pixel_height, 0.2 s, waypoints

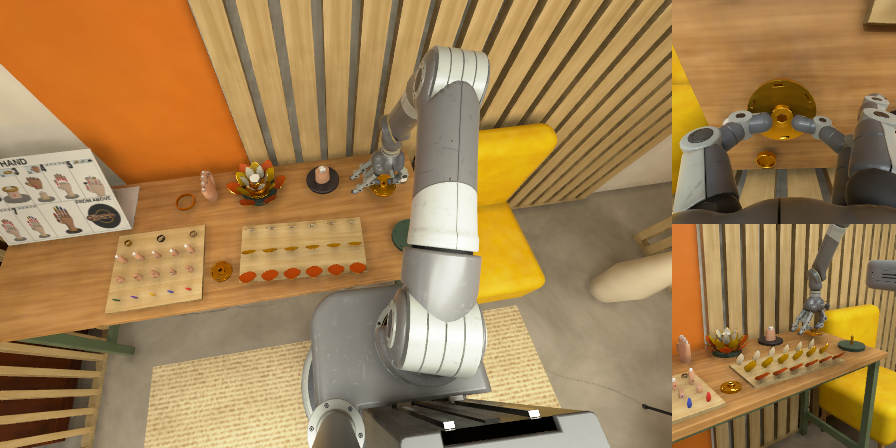R 176 930 667, 0 100 0, -100 0 -7, 23, tips 0 -27 159, 30 109 169, 0 20 160, -30 111 168. Base. Head -6 62. Camera 989, 0 88 47, 100 0 0

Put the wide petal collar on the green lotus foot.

R390191080500510500485t500510495i500504497m500485492r500494504
